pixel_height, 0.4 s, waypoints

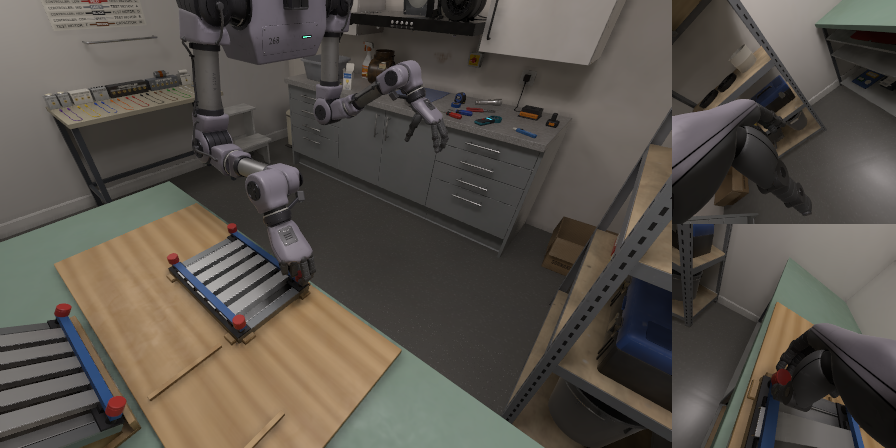R -75 564 558, 1 100 1, 59 1 -81, 18, tips 15 31 123, 22 64 125, 5 65 125, -11 40 60, -27 38 54. L 296 420 1024, 0 100 0, -75 0 66, 96, tips 15 12 123, 26 -105 124, 5 -106 125, -16 -106 122, -40 -102 103. Base. Camera 634, 1 60 80, 100 -2 0

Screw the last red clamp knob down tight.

R300272071500604502485t501509497i499493499m500491497r500501497l500501497 L422142214t500500500 B500500500
